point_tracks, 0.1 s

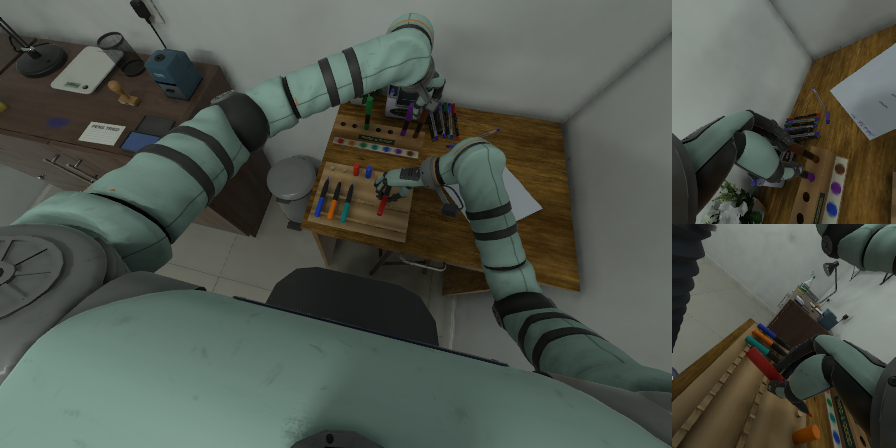R 123 -67 554, -17 39 91, -92 -38 -2, 10, tips 13 28 104, 18 51 105, 4 51 106. L 204 -269 531, 7 31 95, -75 64 -15, 25, tips 12 -21 105, 20 -58 106, 6 -58 106. Base. Camera 577, -3 -35 -94
0: (407.5, 166.1, 0.445)
1: (390.4, 198.4, 0.554)
2: (379.1, 193.7, 0.554)
3: (0.013, 0.028, 0.104)
4: (0.018, 0.051, 0.105)
5: (0.004, 0.051, 0.106)
10: (439.8, 58.7, 0.417)
11: (414.6, 115.1, 0.528)
12: (427.7, 104.4, 0.535)
13: (0.012, -0.021, 0.105)
14: (0.020, -0.058, 0.106)
15: (0.006, -0.058, 0.106)
base: (0.000, 0.000, 0.000)

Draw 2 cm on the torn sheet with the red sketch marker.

0: (430.4, 149.0, 0.446)
1: (403.0, 188.0, 0.546)
2: (396.0, 183.6, 0.547)
3: (0.014, 0.039, 0.101)
4: (0.017, 0.044, 0.103)
5: (0.004, 0.047, 0.104)
10: (418.6, 76.7, 0.427)
11: (397.5, 129.0, 0.536)
12: (410.5, 118.5, 0.544)
13: (0.012, -0.020, 0.105)
